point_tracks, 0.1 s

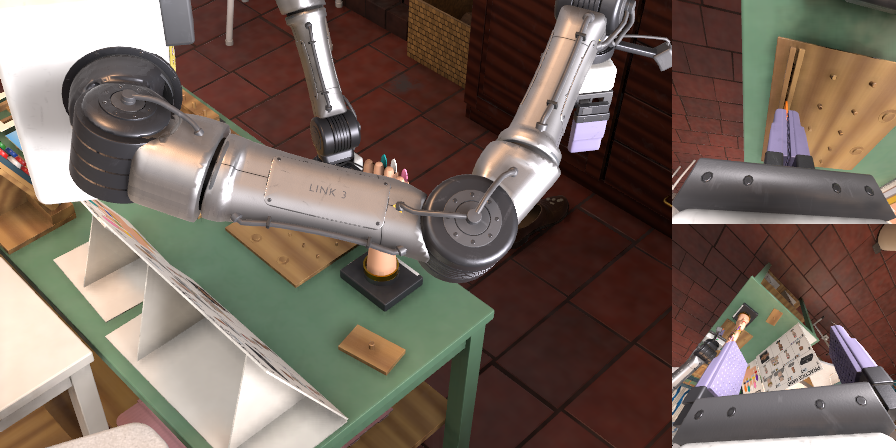R 302 -138 1275, 2 72 69, 14 69 -71, 94. L 1 -40 1906, 1 72 69, -73 48 -48, 1. Camera 1350, -2 -72 -69
0: (585.4, 35.7, 1.191)
1: (557.0, 89.0, 1.315)
2: (584.9, 143.1, 1.234)
10: (334.5, 154.2, 1.823)
11: (331.3, 204.8, 1.901)
12: (339.3, 199.7, 1.911)

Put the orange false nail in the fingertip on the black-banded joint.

0: (585.5, 35.6, 1.192)
1: (557.1, 88.9, 1.316)
2: (585.0, 143.0, 1.234)
10: (336.0, 143.2, 1.797)
11: (333.9, 195.3, 1.875)
12: (341.6, 190.4, 1.884)
